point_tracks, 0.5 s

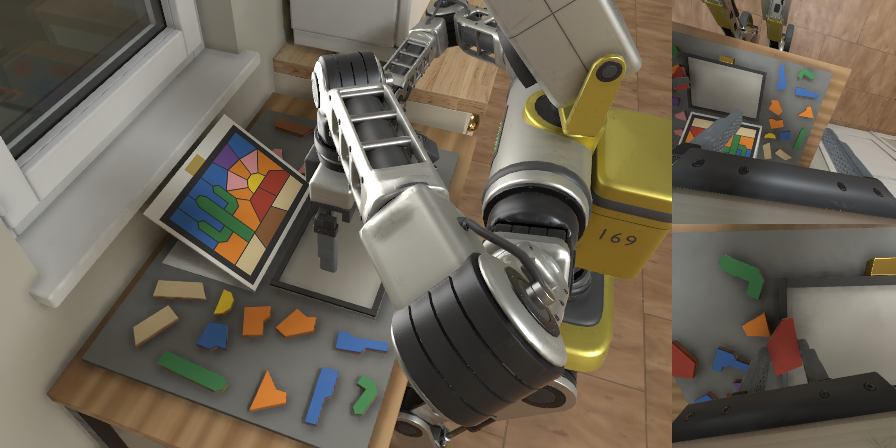R 80 -83 1106, -1 67 75, -14 74 -66, 40. L 11 3 678, 0 66 75, -33 70 -63, 110. Base. Camera 839, 0 -66 -75
0: (377.8, 137.4, 1.017)
1: (375.2, 173.1, 1.126)
2: (372.6, 193.2, 1.086)
10: (345.8, 153.6, 0.588)
11: (326.3, 264.2, 0.637)
12: (359.7, 191.3, 0.719)
base: (0.000, 0.000, 0.000)

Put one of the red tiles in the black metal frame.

0: (367.2, 148.7, 0.992)
1: (370.7, 185.7, 1.098)
2: (357.3, 203.1, 1.065)
10: (346.0, 153.3, 0.588)
11: (326.5, 264.0, 0.637)
12: (359.8, 191.1, 0.718)
